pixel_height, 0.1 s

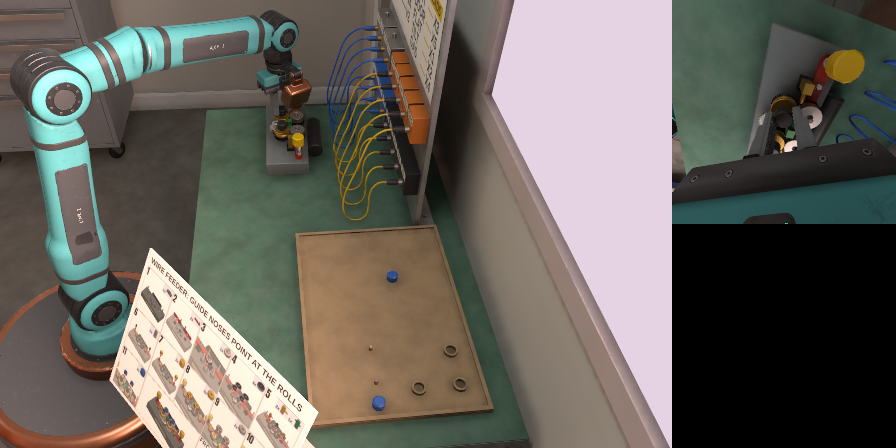R -131 918 1351, 0 100 0, 83 0 56, 25. Base. Camera 1018, 1 71 70, 100 -2 0

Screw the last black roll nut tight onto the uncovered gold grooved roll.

R281107100500563500475 B500500500
